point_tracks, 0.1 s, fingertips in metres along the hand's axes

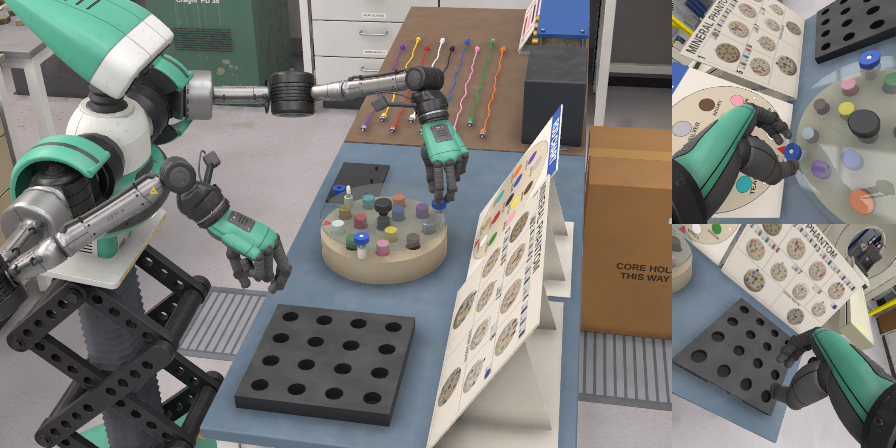R -121 91 1523, 5 86 51, 98 6 -19, 31, tips 15 24 124, 23 70 125, 6 70 125, -10 40 66, -22 39 59. L 199 -62 1876, 5 86 51, -29 -48 83, 31, tips 15 -24 125, 24 -69 126, 5 -69 125, -10 -42 57, -22 -41 51. Base. Camera 1039, -5 -85 -52
0: (251.4, 215.4, 1.462)
1: (243.2, 279.3, 1.528)
2: (274.0, 281.4, 1.518)
3 thumb: (0.015, 0.024, 0.124)
4 index: (0.023, 0.070, 0.125)
5 middle: (0.006, 0.070, 0.125)
6 ring: (-0.010, 0.040, 0.066)
7 little: (-0.022, 0.039, 0.059)
10: (436.8, 135.6, 1.815)
11: (431.9, 185.4, 1.897)
12: (441.6, 197.0, 1.855)
13 thumb: (0.015, -0.024, 0.125)
14 index: (0.024, -0.069, 0.126)
15 middle: (0.005, -0.069, 0.125)
16 ring: (-0.010, -0.042, 0.057)
17 little: (-0.022, -0.041, 0.051)
base: (0.000, 0.000, 0.000)

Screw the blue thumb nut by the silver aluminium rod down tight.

0: (251.1, 215.2, 1.462)
1: (243.1, 279.2, 1.528)
2: (273.6, 281.2, 1.519)
4 index: (0.023, 0.069, 0.125)
10: (427.6, 117.5, 1.815)
11: (421.4, 166.5, 1.903)
12: (434.5, 180.4, 1.851)
13 thumb: (0.015, -0.017, 0.125)
14 index: (0.024, -0.075, 0.126)
15 middle: (0.006, -0.075, 0.125)
16 ring: (-0.010, -0.040, 0.062)
17 little: (-0.021, -0.039, 0.055)
